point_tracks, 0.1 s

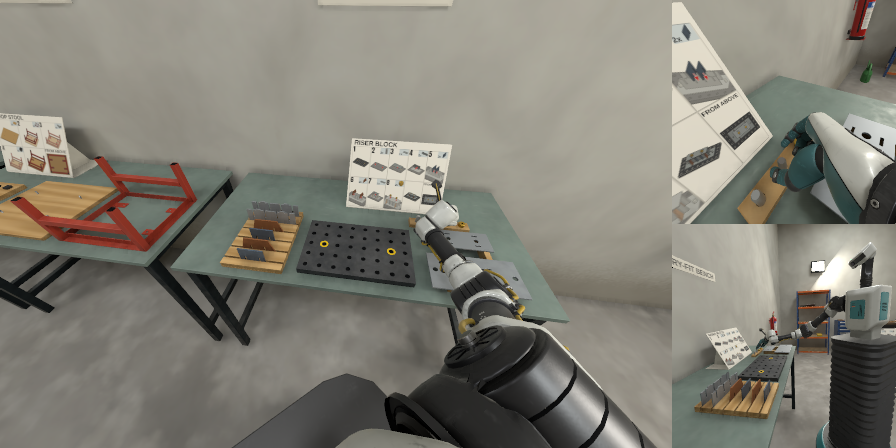R 405 -39 912, -14 11 98, 98 -14 16, 20, tips 15 22 125, 15 72 125, 6 43 74, -10 40 66, -21 39 60. Base. Head -32 42. Camera 636, 1 -73 -68
0: (454.2, 208.4, 0.794)
1: (430.0, 214.1, 0.908)
2: (439.0, 212.9, 0.915)
3: (0.015, 0.022, 0.125)
4: (0.015, 0.072, 0.125)
5: (0.006, 0.043, 0.074)
6: (-0.010, 0.040, 0.066)
7: (-0.021, 0.039, 0.060)
base: (0.000, 0.000, 0.000)
head: (-0.558, 0.732)

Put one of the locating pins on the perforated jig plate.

0: (452.3, 211.9, 0.804)
1: (429.9, 217.3, 0.919)
2: (436.9, 216.3, 0.924)
3: (0.015, 0.029, 0.125)
4: (0.015, 0.067, 0.125)
6: (-0.010, 0.040, 0.067)
